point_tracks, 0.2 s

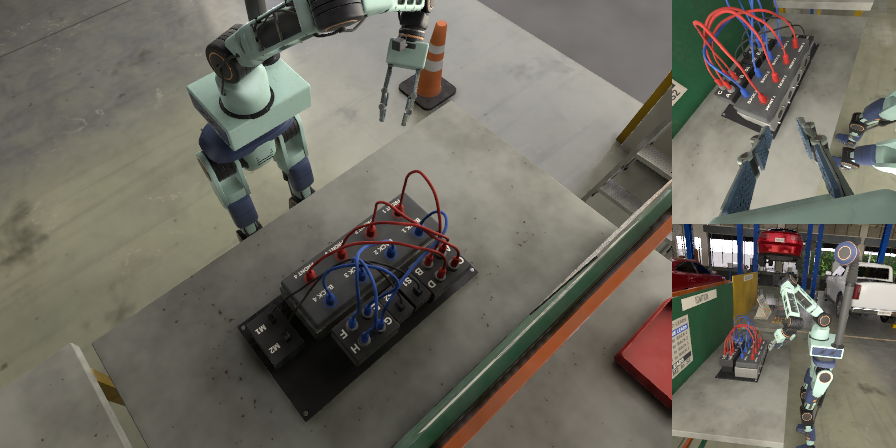R 152 -283 1160, -17 92 34, -97 -22 12, 45. Base. Camera 1161, -1 -50 -87
0: (403.5, 66.1, 1.119)
1: (405.8, 116.7, 1.156)
2: (381.1, 111.9, 1.164)
base: (0.000, 0.000, 0.000)

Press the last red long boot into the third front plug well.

0: (406.7, 62.9, 1.120)
1: (408.9, 113.5, 1.157)
2: (384.3, 108.8, 1.166)
